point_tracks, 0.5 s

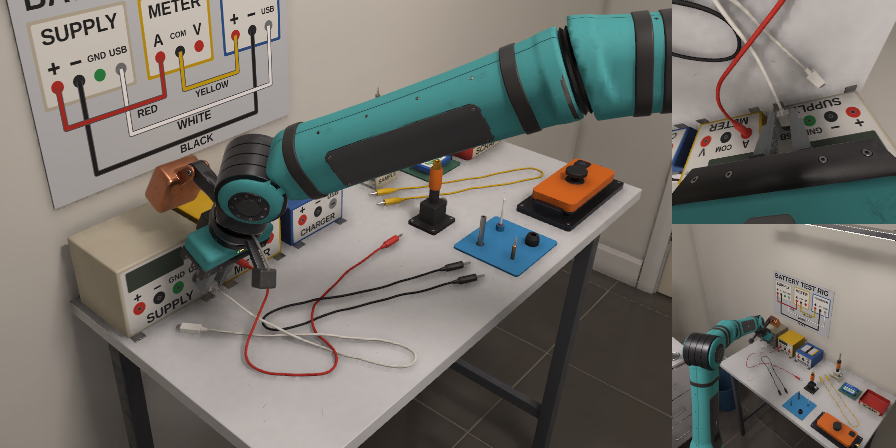R -174 77 1014, -36 58 73, -67 38 -63, 16. Camera 658, 1 -85 -53
0: (231.8, 229.1, 0.926)
1: (220.1, 273.1, 1.025)
2: (199.9, 284.2, 1.002)

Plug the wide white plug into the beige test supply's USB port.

0: (225.8, 225.7, 0.932)
1: (210.0, 271.8, 1.026)
2: (198.8, 277.9, 1.014)
